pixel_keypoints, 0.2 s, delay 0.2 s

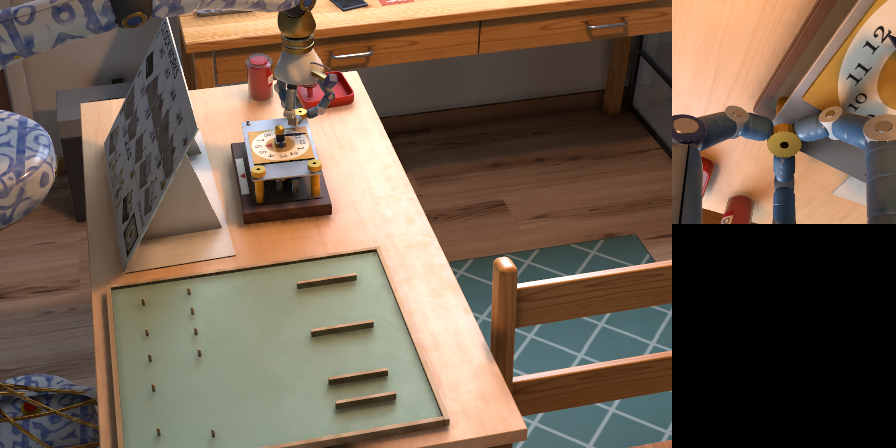R -67 -202 2123, 1 81 59, -98 13 -16, 21, tips 0 -18 133, 16 9 133, -17 10 133. Base. Camera 1183, -2 -80 -59

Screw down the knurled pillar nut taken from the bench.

R463257500470343497459339504t500506495i489493491m510493492 B500500500
